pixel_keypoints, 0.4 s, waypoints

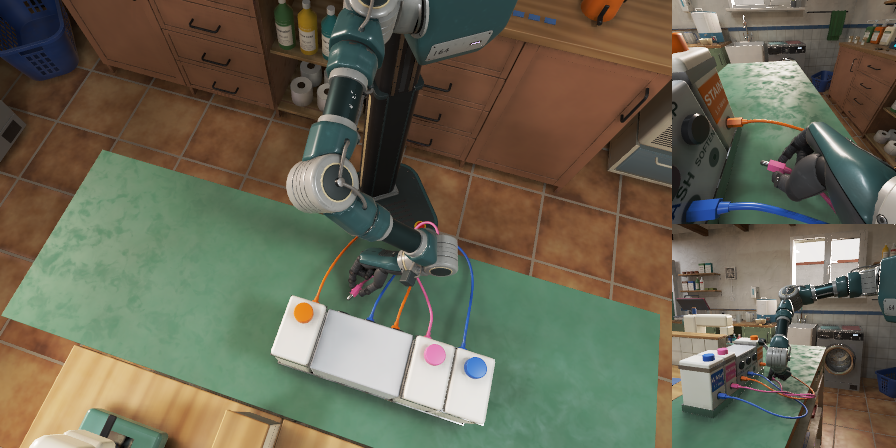R 52 148 1058, -40 73 56, -75 -61 24, 4, tips 15 33 124, 16 60 125, 7 44 64, -10 42 57, -22 41 51. Base. Camera 1945, 0 -39 -92

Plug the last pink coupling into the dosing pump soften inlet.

R530542466520604471513599468t501518494i503482493m500500500r500502499l500500500 B500500500
